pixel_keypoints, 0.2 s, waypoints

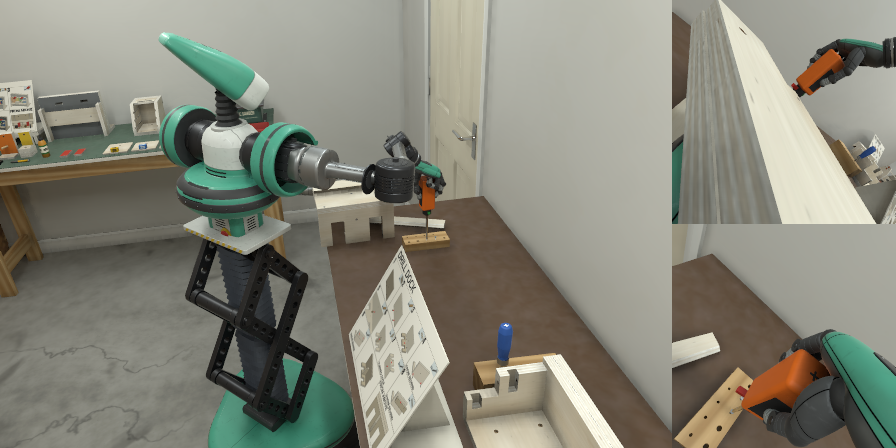R 291 -96 1746, 7 86 50, 96 -20 21, 36, tips 15 22 124, 24 74 125, 6 73 125, -10 43 56, -22 42 51. L 67 -51 1898, 10 50 -86, -99 13 -4, 13, tips 13 -30 124, 21 -57 125, 3 -58 125, -13 -57 122, -29 -55 109. Base. Camera 971, -8 -88 -48

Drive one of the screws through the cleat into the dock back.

R590404501583457502595453500t503534488i498483496m500482494r500500500l501499501 L514452500515478500521476500t502464484i499517493m501509496r501505498l501505498 B500500500
